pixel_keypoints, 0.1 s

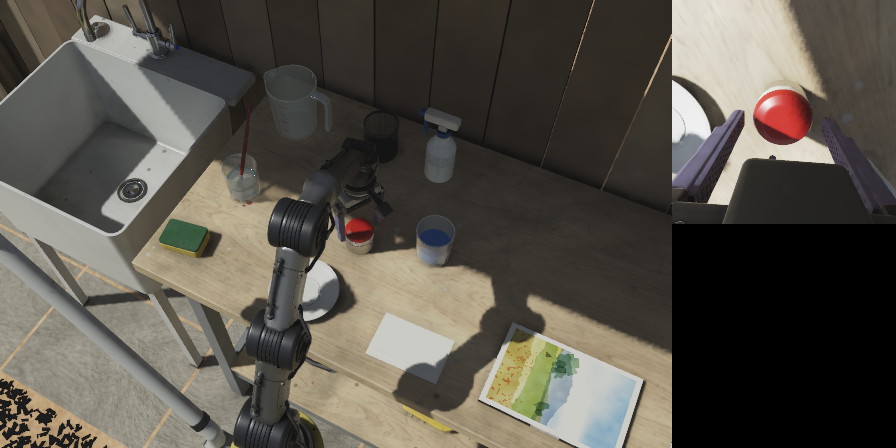R 50 5 1469, 4 55 83, 86 -44 25, 78. Camera 1293, -5 -55 -83

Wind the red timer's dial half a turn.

R522454503503520503542490503
